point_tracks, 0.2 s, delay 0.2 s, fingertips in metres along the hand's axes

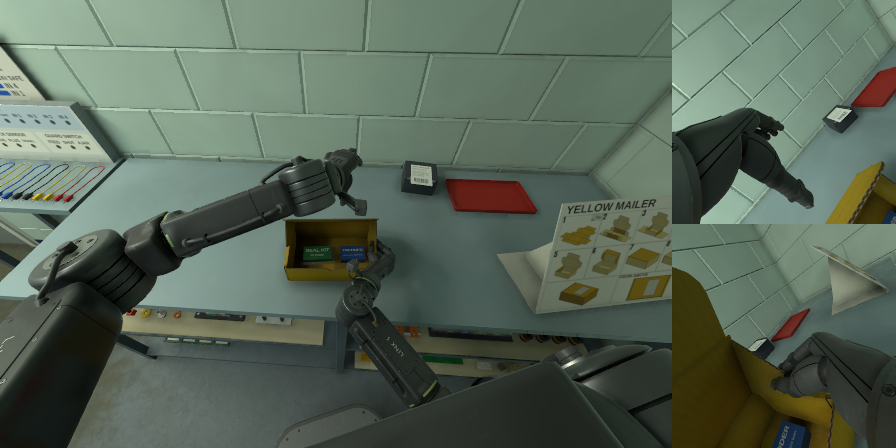R 107 54 677, -15 -58 80, 99 -11 10, 0, tips 14 32 105, 17 43 106, 3 44 106, -11 50 102, -20 42 92. L 32 -93 550, 17 26 95, -34 92 -19, 81, tips 13 10 103, 18 -89 104, 3 -90 106, -11 -90 102, -23 -87 86. Base. Head -15 49. Camera 1464, 0 -66 -76
0: (388.9, 276.3, 0.581)
1: (371.1, 243.4, 0.676)
2: (378.3, 242.5, 0.678)
3 thumb: (0.014, 0.032, 0.105)
4 index: (0.017, 0.043, 0.106)
5 middle: (0.003, 0.044, 0.106)
6 ring: (-0.011, 0.050, 0.102)
7 little: (-0.020, 0.042, 0.092)
10: (341.8, 151.4, 0.436)
11: (341.9, 201.3, 0.541)
12: (356.8, 160.2, 0.560)
13 thumb: (0.013, 0.010, 0.103)
14 index: (0.018, -0.089, 0.104)
15 middle: (0.003, -0.090, 0.106)
16 ring: (-0.011, -0.090, 0.102)
17 little: (-0.023, -0.087, 0.086)
base: (0.000, 0.000, 0.000)
head: (-0.269, 0.854)

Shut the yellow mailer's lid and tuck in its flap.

0: (388.1, 276.7, 0.582)
1: (371.1, 243.7, 0.678)
2: (378.5, 242.9, 0.680)
3 thumb: (0.013, 0.043, 0.101)
4 index: (0.017, 0.038, 0.104)
5 middle: (0.003, 0.041, 0.105)
7 little: (-0.028, 0.041, 0.092)
10: (366.9, 160.2, 0.441)
11: (362.3, 204.4, 0.551)
12: (369.3, 161.4, 0.567)
13 thumb: (0.013, 0.010, 0.104)
15 middle: (0.003, -0.090, 0.105)
17 little: (-0.023, -0.088, 0.086)
head: (-0.268, 0.854)
